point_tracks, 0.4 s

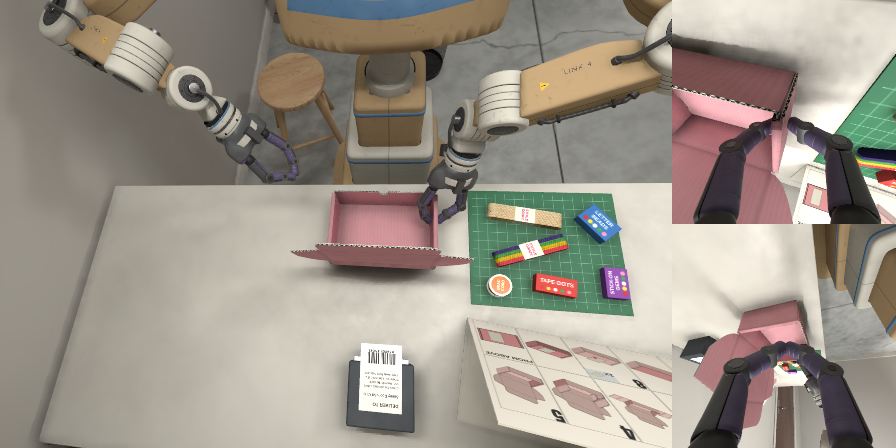R -91 -101 699, 62 47 62, 42 -87 24, 0, tips 0 -4 146, 0 7 147. L 214 -13 753, -10 68 73, 99 2 12, 6, tips 0 11 146, 0 -12 147. Base. Camera 1573, -15 -34 -93
0: (242.6, 135.0, 0.624)
1: (287.5, 176.8, 0.697)
2: (292.0, 168.4, 0.701)
3: (0.000, -0.004, 0.146)
4: (0.000, 0.007, 0.147)
10: (453.3, 173.7, 0.665)
11: (439.8, 217.2, 0.754)
12: (428.3, 217.0, 0.751)
13: (0.000, 0.011, 0.146)
14: (0.000, -0.012, 0.147)
base: (0.000, 0.000, 0.000)

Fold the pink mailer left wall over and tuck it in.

3: (0.000, 0.007, 0.140)
4: (0.000, -0.012, 0.138)
10: (453.4, 173.7, 0.665)
11: (446.3, 217.3, 0.756)
12: (421.8, 216.8, 0.749)
13: (0.000, 0.031, 0.146)
14: (0.000, -0.030, 0.147)
